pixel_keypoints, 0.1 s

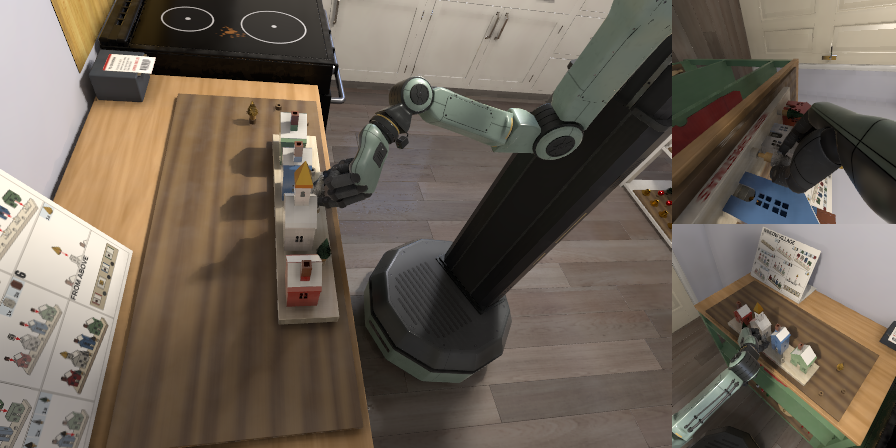R -28 -65 812, -87 35 35, 10 82 -57, 13, tips 20 32 148, 21 74 150, 9 54 76, -13 52 67. Base. Camera 695, 15 -61 -78

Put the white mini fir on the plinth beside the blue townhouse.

R538419502485447498486458507t501507498i501493498m500500500r500499501 B500500500
